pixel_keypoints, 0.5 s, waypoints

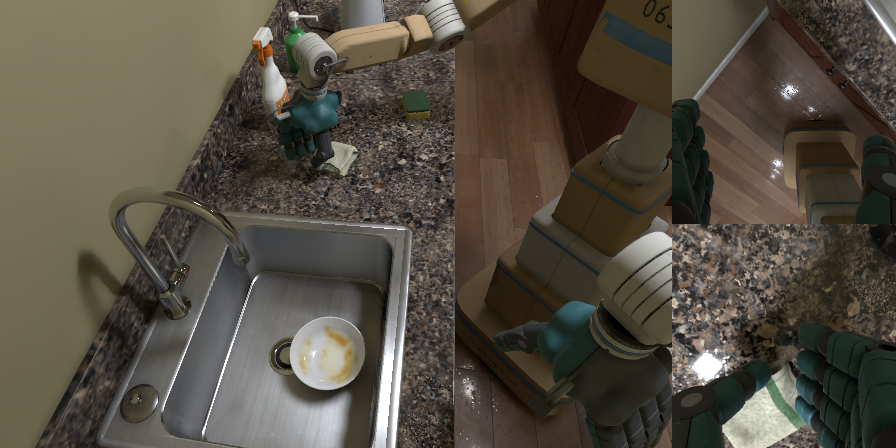R -64 -181 1116, -8 61 79, -57 -67 47, 26, tips 0 -27 180, 43 24 184, 14 24 184, -14 24 184, -43 24 184. L 301 223 583, 8 64 77, -58 -60 56, 156, tips 0 97 180, 43 -93 183, 14 -93 183, -14 -93 183, -43 -93 183. Camera 1650, -8 -64 -77

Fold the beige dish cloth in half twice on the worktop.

R476328489480397486468374495t500490500i500510500m500510500r500510500l500510500 L759695500
